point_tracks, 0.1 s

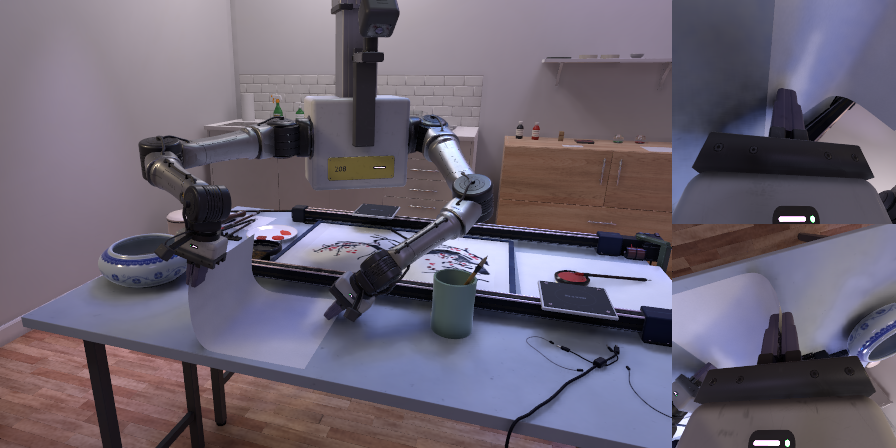R -296 114 1006, -24 90 37, -92 -33 20, 2. L -11 213 1153, -66 63 42, -69 -73 1, 0. Base. Camera 1333, 0 -95 -31
0: (202.8, 226.1, 0.961)
1: (199.5, 278.7, 1.004)
2: (190.7, 275.1, 1.008)
10: (364.1, 282.4, 1.103)
11: (327.6, 307.8, 1.153)
12: (333.3, 313.8, 1.153)
base: (0.000, 0.000, 0.000)

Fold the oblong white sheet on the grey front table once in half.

0: (204.6, 226.4, 0.961)
1: (200.3, 278.5, 1.004)
2: (192.1, 275.1, 1.008)
10: (364.0, 283.6, 1.107)
11: (327.9, 309.0, 1.158)
12: (333.6, 314.9, 1.158)
